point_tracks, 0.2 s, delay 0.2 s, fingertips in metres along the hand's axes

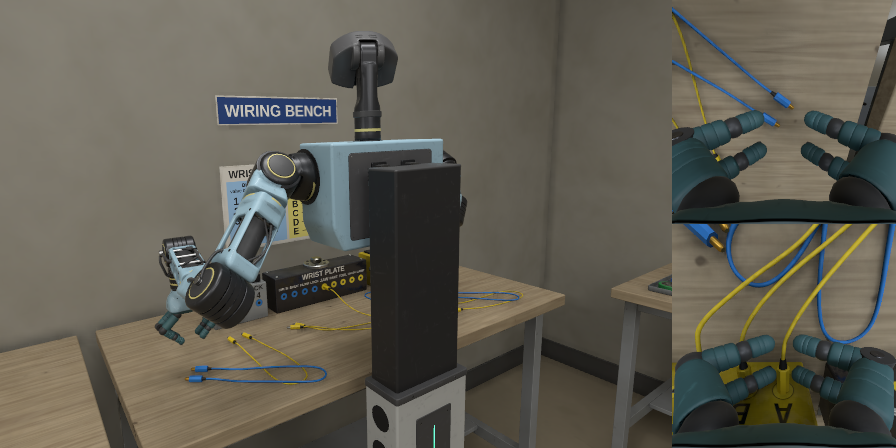R 193 204 1708, 8 99 12, -82 14 -55, 15, tips 19 -16 109, 19 16 109, -19 15 110, -19 -16 109. L -345 281 1082, 8 99 12, -83 13 -55, 34, tips 19 25 110, 19 -25 110, -19 -25 110, -19 25 109. Base. Camera 574, -3 -98 -19
0: (384.5, 246.0, 1.693)
1: (390.1, 276.6, 1.718)
2: (383.0, 278.4, 1.699)
3 thumb: (0.019, -0.016, 0.109)
4 index: (0.019, 0.016, 0.109)
5 middle: (-0.019, 0.015, 0.110)
6 ring: (-0.019, -0.016, 0.109)
10: (183.7, 292.3, 1.067)
11: (178.1, 344.5, 1.067)
12: (201.0, 338.2, 1.097)
13 thumb: (0.019, 0.025, 0.110)
14 index: (0.019, -0.025, 0.110)
15 middle: (-0.019, -0.025, 0.110)
16 ring: (-0.019, 0.025, 0.109)
base: (0.000, 0.000, 0.000)

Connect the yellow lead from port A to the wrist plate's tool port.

0: (385.4, 239.7, 1.630)
1: (390.5, 271.3, 1.657)
2: (383.6, 273.3, 1.637)
3 thumb: (0.019, -0.015, 0.109)
4 index: (0.019, 0.015, 0.109)
5 middle: (-0.019, 0.015, 0.109)
6 ring: (-0.019, -0.015, 0.109)
10: (183.8, 292.2, 1.067)
11: (178.3, 344.5, 1.067)
12: (201.1, 338.2, 1.097)
16 ring: (-0.019, 0.025, 0.110)
